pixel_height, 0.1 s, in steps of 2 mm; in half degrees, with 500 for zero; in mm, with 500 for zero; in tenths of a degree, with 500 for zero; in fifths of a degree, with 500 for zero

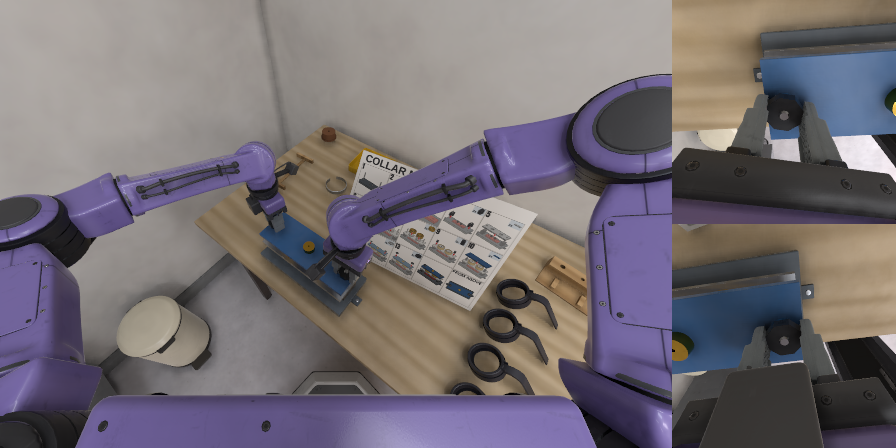R 24 575 265, 0 100 0, 82 0 -57, 34. L -165 573 412, 0 100 0, 61 0 -79, 34. Base. Head 0 55. Camera 1513, 0 82 58, 100 0 0

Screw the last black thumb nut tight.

R345270469500496500490 L274220470500496500490 B500500500
